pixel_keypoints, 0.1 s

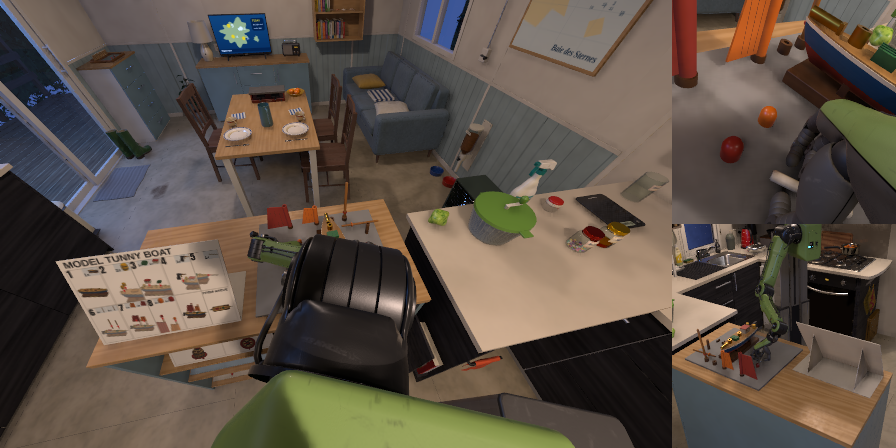R -182 133 919, -12 53 84, 86 -37 36, 16, tips 17 25 106, 17 69 107, 6 44 74, -10 40 66. Base. Head -79 49. Camera 792, 0 -65 -76

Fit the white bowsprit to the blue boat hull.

R453527501452549503458545499t501504500i500496500m500500499r500500500 B500500500
